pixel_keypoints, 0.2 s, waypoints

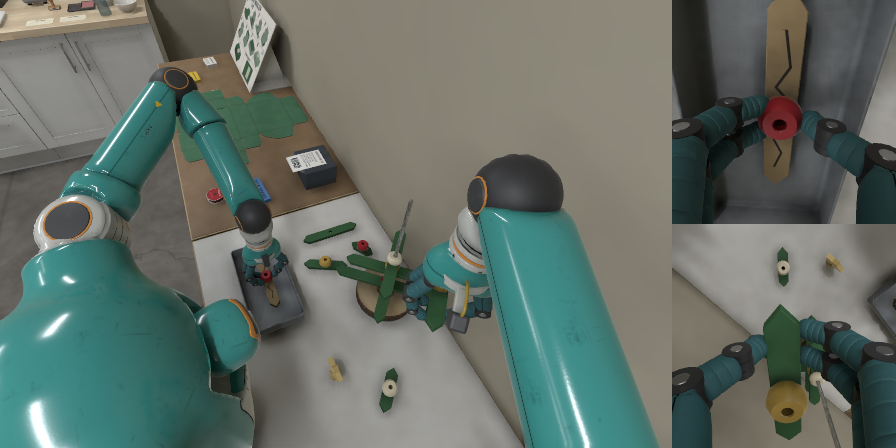R 142 121 478, -5 62 78, -95 -27 15, 20, tips 0 -20 145, 12 18 146, -12 17 146. L -179 133 880, -4 63 77, 91 -30 29, 22, tips 0 20 144, 12 -18 146, -12 -20 146. Base. Camera 1646, 2 -63 -78

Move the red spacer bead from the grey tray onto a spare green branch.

R628559502608631504590621500t500519492i500485494m500483493 L425531491436569489425575494t500487496i500507498m500513496 B499500500
